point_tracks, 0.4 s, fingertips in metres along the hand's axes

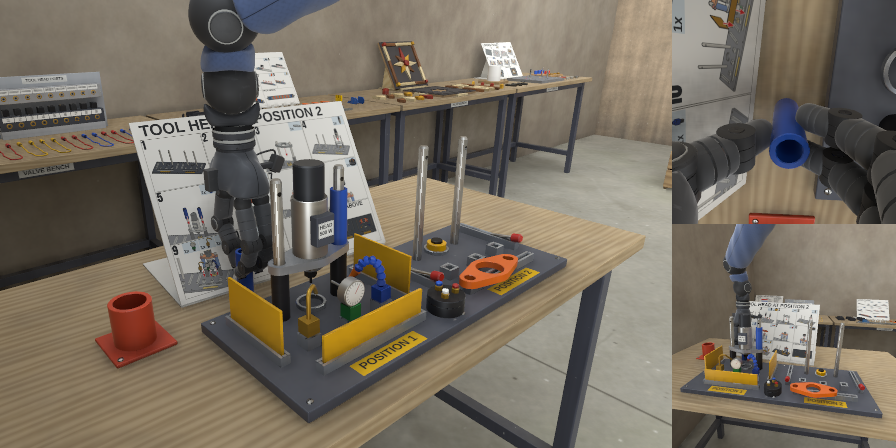R -145 55 809, 0 93 36, 66 27 -70, 14, tips 0 -19 176, 15 18 178, -15 18 178. Base. Camera 1213, 0 -93 -36
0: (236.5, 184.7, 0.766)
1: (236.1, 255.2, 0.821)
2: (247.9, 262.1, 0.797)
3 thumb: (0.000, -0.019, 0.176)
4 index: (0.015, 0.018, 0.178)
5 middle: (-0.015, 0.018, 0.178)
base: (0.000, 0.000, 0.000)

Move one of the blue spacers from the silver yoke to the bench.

0: (236.5, 184.6, 0.765)
1: (235.2, 254.6, 0.822)
2: (248.7, 262.6, 0.795)
3 thumb: (0.000, -0.022, 0.176)
4 index: (0.015, 0.021, 0.178)
5 middle: (-0.015, 0.021, 0.178)
